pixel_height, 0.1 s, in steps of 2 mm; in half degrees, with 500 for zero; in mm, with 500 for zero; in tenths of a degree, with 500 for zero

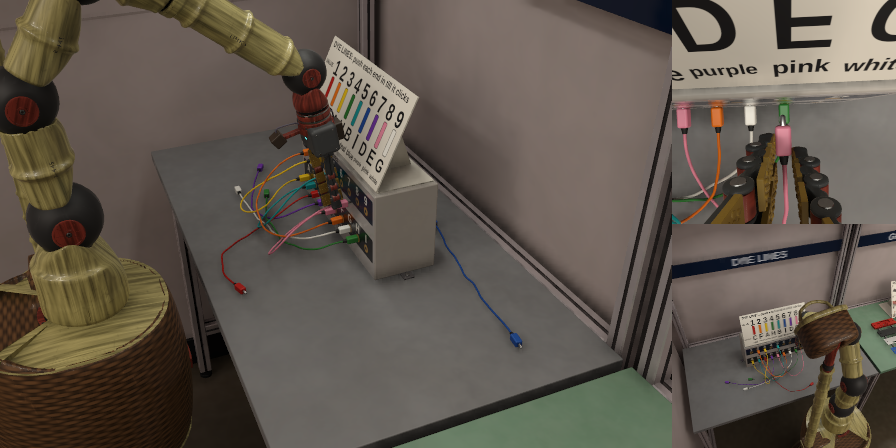R -26 720 1278, 16 98 7, 36 0 -93, 13. Base. Camera 1737, -1 52 85, 100 3 0

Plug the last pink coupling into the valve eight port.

R333196508500500501487 B500500500
